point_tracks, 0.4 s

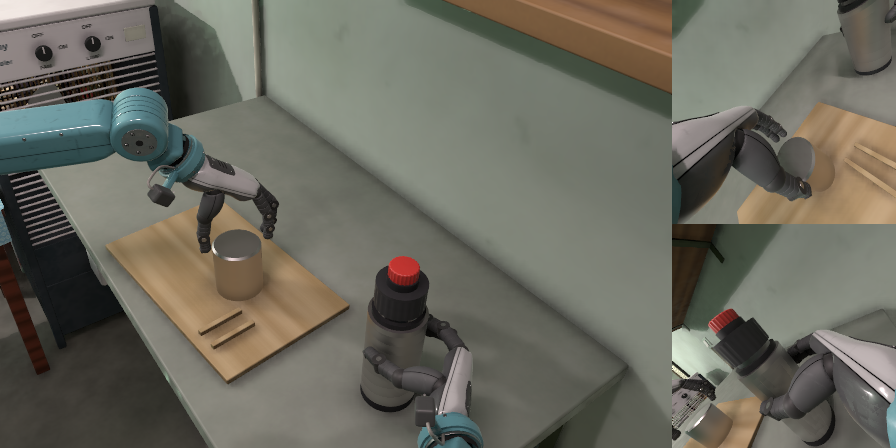R 74 141 751, -64 -34 69, 76 -38 52, 64, tips 15 9 124, 21 88 126, 4 88 125. L -145 18 894, -4 79 61, -90 24 -37, 78, tips 15 -1 125, 21 -93 126, 4 -95 125. Camera 673, 4 -79 -61
0: (474.6, 390.9, 0.669)
1: (370.7, 355.9, 0.729)
2: (419.9, 322.8, 0.774)
3: (0.015, 0.009, 0.124)
4: (0.021, 0.088, 0.126)
5: (0.004, 0.088, 0.125)
10: (229.9, 164.9, 0.821)
11: (202.1, 243.7, 0.876)
12: (266.9, 227.2, 0.912)
13: (0.015, -0.001, 0.125)
14: (0.021, -0.093, 0.126)
15: (0.004, -0.095, 0.125)

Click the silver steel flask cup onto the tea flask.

0: (474.5, 390.9, 0.669)
1: (375.1, 353.0, 0.733)
2: (415.8, 325.6, 0.770)
3: (0.018, 0.046, 0.116)
4: (0.020, 0.064, 0.123)
5: (0.005, 0.074, 0.123)
10: (231.1, 177.0, 0.832)
11: (202.5, 254.2, 0.887)
12: (268.3, 236.9, 0.924)
13: (0.015, 0.001, 0.124)
14: (0.021, -0.095, 0.125)
15: (0.005, -0.095, 0.125)
